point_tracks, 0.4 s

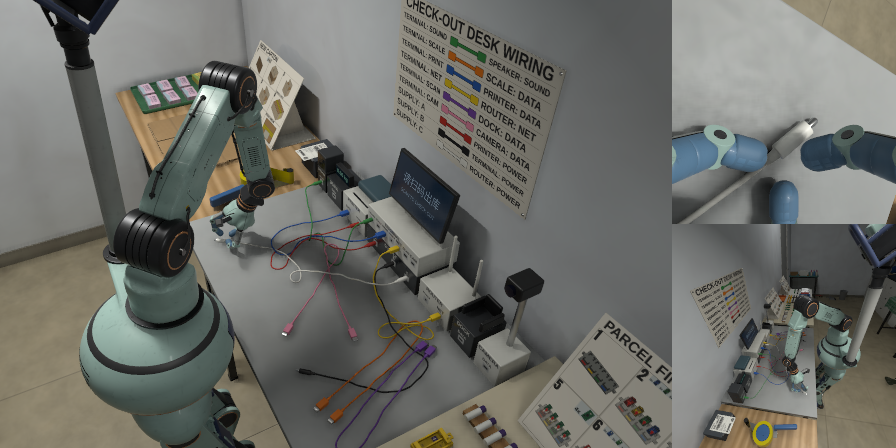R -330 41 1674, -49 63 60, -33 -77 55, 24, tips 0 -20 133, 17 10 133, -17 10 133. Base. Camera 1112, 0 -77 -63
0: (240.5, 211.0, 1.602)
1: (226.7, 242.6, 1.662)
2: (223.5, 231.1, 1.686)
3: (0.000, -0.020, 0.133)
4: (0.017, 0.010, 0.133)
5: (-0.017, 0.010, 0.133)
base: (0.000, 0.000, 0.000)

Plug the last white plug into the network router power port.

0: (239.7, 214.6, 1.610)
1: (225.9, 245.7, 1.670)
2: (222.8, 234.4, 1.694)
